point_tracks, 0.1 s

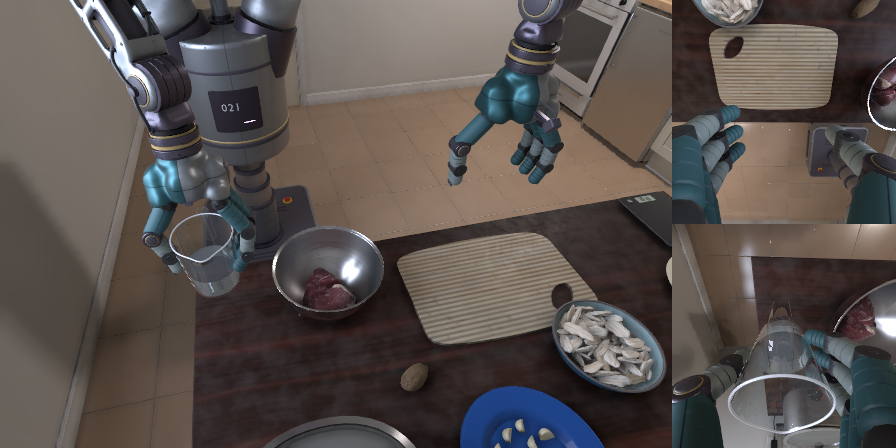R -260 65 825, 7 83 55, 97 -19 17, 102, tips 0 -68 232, 37 47 234, 0 62 234, -37 53 234. L 351 -123 886, 0 72 70, -97 16 -16, 144, tips 0 88 232, 37 -86 234, 0 -85 235, -37 -85 235. Camera 1597, 0 -72 -70
0: (195.2, 204.9, 0.759)
1: (180.0, 260.3, 0.815)
2: (239.7, 248.4, 0.835)
3: (0.000, -0.068, 0.232)
4: (0.037, 0.047, 0.234)
5: (0.000, 0.062, 0.234)
6: (-0.037, 0.053, 0.234)
10: (508.1, 120.1, 0.802)
11: (457.9, 173.3, 0.873)
12: (524.8, 163.2, 0.899)
13: (0.000, 0.088, 0.232)
14: (0.037, -0.086, 0.234)
15: (0.000, -0.085, 0.235)
16: (-0.037, -0.085, 0.235)

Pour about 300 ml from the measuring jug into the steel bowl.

0: (208.6, 186.1, 0.737)
1: (197.6, 239.9, 0.805)
2: (250.4, 231.8, 0.814)
3: (0.000, -0.046, 0.229)
4: (0.037, 0.036, 0.232)
5: (0.000, 0.051, 0.233)
6: (-0.037, 0.039, 0.232)
10: (508.0, 120.2, 0.803)
11: (457.7, 173.5, 0.873)
12: (525.2, 163.2, 0.900)
14: (0.037, -0.085, 0.235)
16: (-0.037, -0.086, 0.235)
